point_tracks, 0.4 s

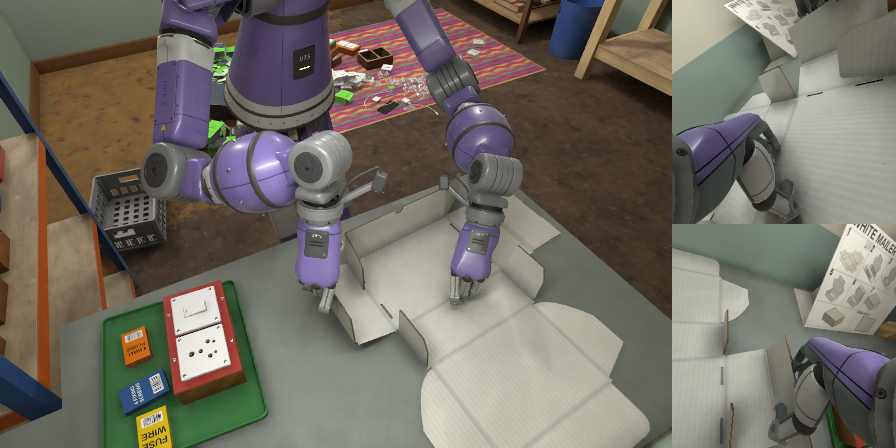R -7 93 698, 8 43 90, -16 90 -41, 29, tips 16 17 107, 16 79 108, 6 43 75, -10 40 66. L 228 119 802, 3 68 73, 33 -70 63, 29, tips 15 -16 107, 16 -77 107, 6 -44 74, -10 -41 66. Base. Camera 677, -3 -67 -74
0: (323.1, 252.6, 0.590)
1: (333.3, 265.3, 0.708)
2: (328.3, 293.6, 0.688)
3: (0.016, 0.017, 0.107)
4: (0.016, 0.079, 0.108)
5: (0.006, 0.043, 0.075)
6: (-0.010, 0.040, 0.066)
10: (468.0, 244.9, 0.714)
11: (457.4, 275.6, 0.818)
12: (453.5, 296.1, 0.786)
13: (0.015, -0.016, 0.107)
14: (0.016, -0.077, 0.107)
15: (0.006, -0.044, 0.074)
16: (-0.010, -0.041, 0.066)
base: (0.000, 0.000, 0.000)

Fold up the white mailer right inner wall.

0: (353.0, 195.5, 0.611)
1: (349.5, 226.9, 0.724)
2: (352.9, 251.6, 0.697)
4: (0.016, 0.076, 0.107)
5: (0.006, 0.044, 0.075)
10: (466.7, 250.2, 0.726)
11: (456.1, 279.1, 0.830)
12: (451.9, 300.2, 0.798)
13: (0.014, -0.016, 0.108)
14: (0.016, -0.079, 0.108)
15: (0.006, -0.044, 0.075)
